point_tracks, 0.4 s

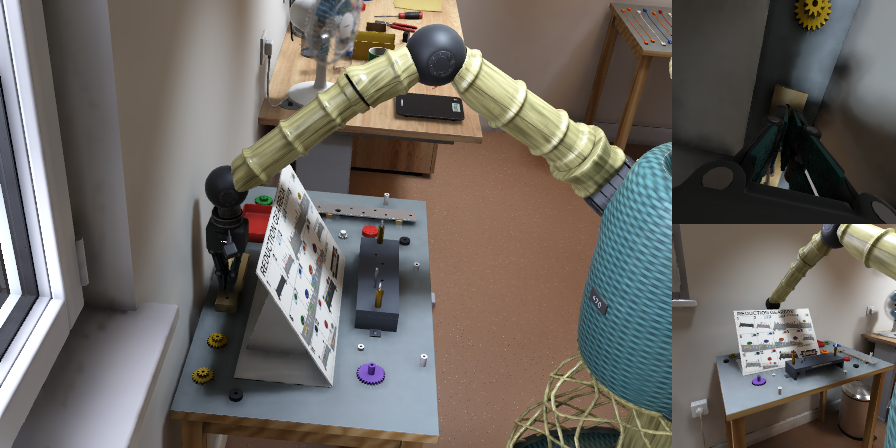R -232 119 1717, -6 83 55, -99 -10 5, 5. Camera 1123, 7 -83 -55
0: (226.6, 232.1, 1.651)
1: (232.9, 278.8, 1.716)
2: (221.6, 277.5, 1.718)

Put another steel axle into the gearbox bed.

0: (226.2, 223.4, 1.639)
1: (231.5, 270.7, 1.704)
2: (222.3, 269.7, 1.705)
